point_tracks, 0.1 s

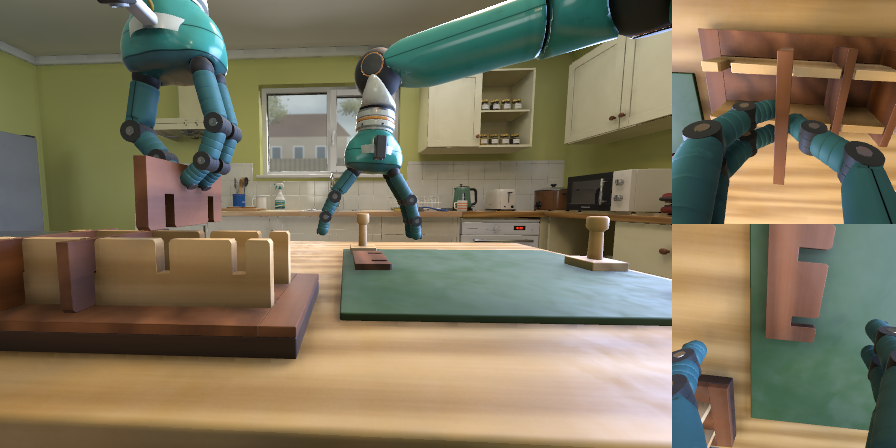R 53 6 413, -5 100 6, 99 4 11, 126, tips 0 -74 146, 12 73 147, -12 73 147. L -143 -49 247, 4 100 7, -100 4 5, 3, tips 0 9 144, 12 -11 146, -12 -11 146. Base. Head -21 4. Camera 109, 0 -100 -8
0: (372.7, 150.1, 0.406)
1: (322.4, 224.7, 0.405)
2: (412.4, 228.5, 0.421)
3: (0.000, -0.074, 0.146)
4: (0.012, 0.073, 0.147)
5: (-0.012, 0.073, 0.147)
10: (173.8, 39.8, 0.239)
11: (172.3, 172.5, 0.247)
12: (196.0, 171.3, 0.246)
13: (0.000, 0.009, 0.144)
14: (0.012, -0.011, 0.146)
15: (-0.012, -0.011, 0.146)
base: (0.000, 0.000, 0.000)
head: (-0.358, 0.076)

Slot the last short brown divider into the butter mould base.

0: (372.6, 161.2, 0.409)
1: (326.6, 236.8, 0.420)
2: (417.6, 236.9, 0.417)
10: (174.0, 39.9, 0.239)
11: (174.4, 172.3, 0.247)
12: (194.7, 171.3, 0.246)
13: (0.000, -0.019, 0.126)
14: (0.012, 0.015, 0.133)
15: (-0.012, 0.015, 0.133)
